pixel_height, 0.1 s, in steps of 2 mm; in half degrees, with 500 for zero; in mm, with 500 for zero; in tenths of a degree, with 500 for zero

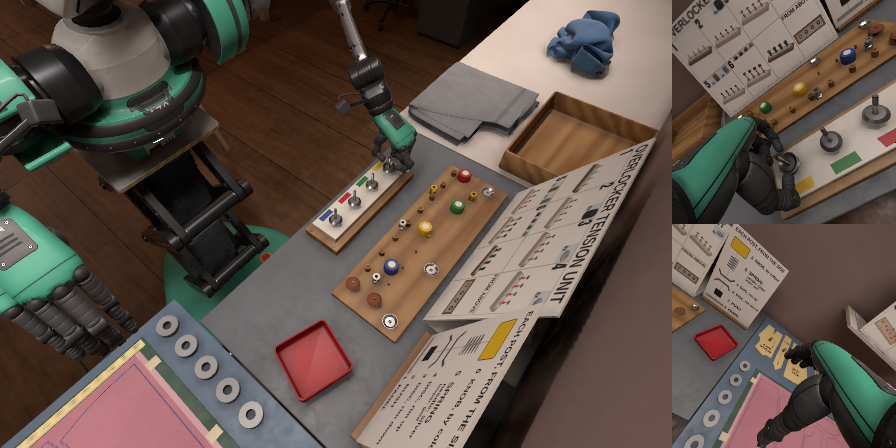R -288 403 188, 0 100 0, 76 0 -65, 96, tips 15 -12 123, 21 106 124, 4 106 125, -13 107 122, -28 104 102. L 115 672 650, -4 100 -6, -76 1 65, 19, tips 17 -22 107, 17 -69 109, 7 -44 68, -10 -41 60, -22 -40 55. Base. Camera 1525, -2 81 58, 100 3 0

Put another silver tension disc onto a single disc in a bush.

R096297561t500500500 L392160436500499500506t499502499i499495499m500500505r500500502l501501504 B500500500
